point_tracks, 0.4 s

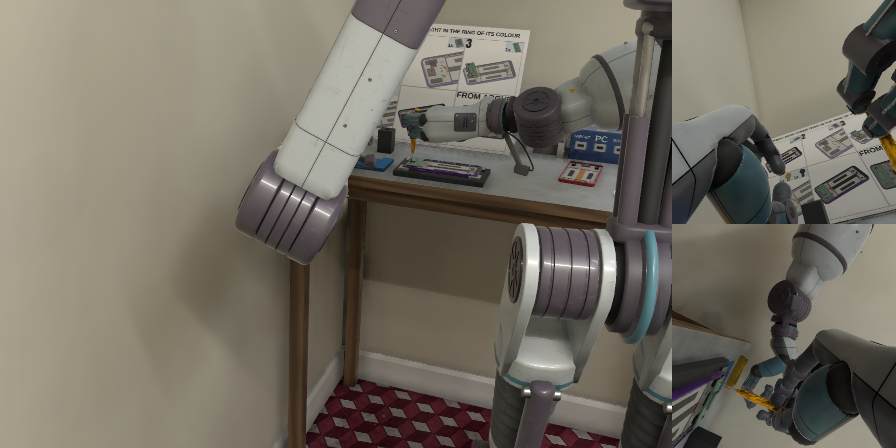R 163 -201 1406, -40 -21 89, -91 10 -39, 1, tips 21 45 153, 33 66 154, 9 67 154. L 72 -218 1518, 43 5 90, 1 100 -6, 3, tips 24 -41 133, 27 -75 135, 9 -54 93. Base. Camera 1254, 3 -93 -37
0: (450.3, 126.9, 1.299)
1: (421.7, 121.2, 1.410)
2: (412.5, 121.6, 1.402)
3: (0.021, 0.045, 0.153)
4: (0.033, 0.066, 0.154)
5: (0.009, 0.067, 0.154)
10: (345.5, 110.3, 1.409)
11: (369.0, 126.2, 1.517)
12: (368.8, 115.7, 1.518)
13: (0.024, -0.041, 0.133)
14: (0.027, -0.075, 0.135)
15: (0.009, -0.054, 0.093)
base: (0.000, 0.000, 0.000)

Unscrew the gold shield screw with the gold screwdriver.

0: (452.3, 127.3, 1.303)
1: (420.9, 121.6, 1.412)
2: (412.4, 122.2, 1.403)
3: (0.023, 0.057, 0.149)
4: (0.032, 0.060, 0.152)
5: (0.008, 0.062, 0.151)
10: (345.4, 110.2, 1.410)
11: (368.9, 126.2, 1.517)
12: (368.7, 115.5, 1.519)
13: (0.024, -0.042, 0.132)
15: (0.009, -0.054, 0.092)
